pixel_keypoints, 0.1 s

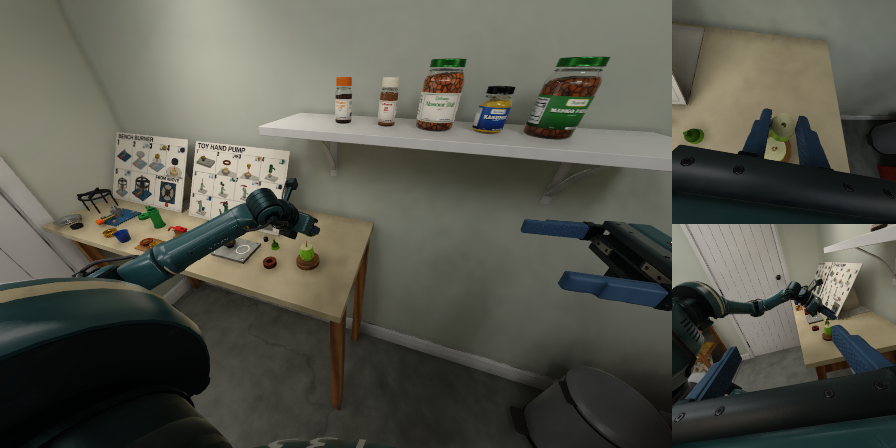R 283 34 295, -95 -11 29, 31 -49 81, 110. L -74 13 655, 35 23 91, 87 28 -41, 30. Base. Camera 1276, 0 -83 -56

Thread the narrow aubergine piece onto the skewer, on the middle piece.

R839559501 L445492465475512474463505469 B500500500
